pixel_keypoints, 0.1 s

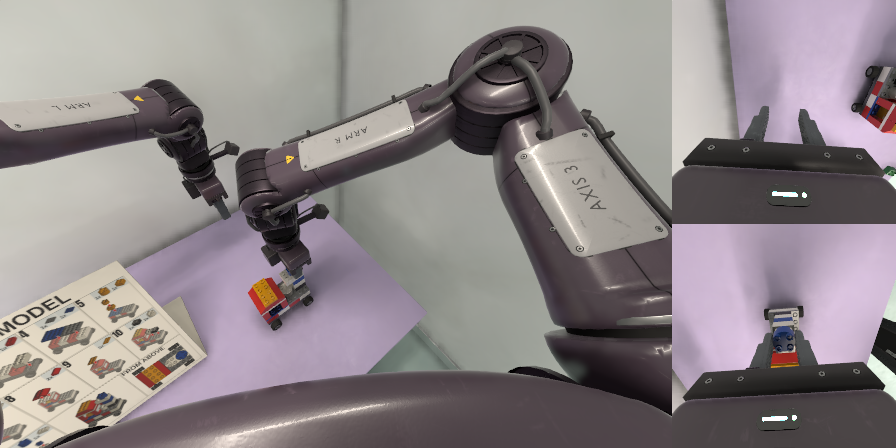R -101 100 571, 0 60 80, 63 62 -47, 30. L -304 -40 651, 0 60 80, 63 62 -47, 43. Base. Camera 668, 0 -60 -80

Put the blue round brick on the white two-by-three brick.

R448522507452556501461572511 L366424501 B500500500
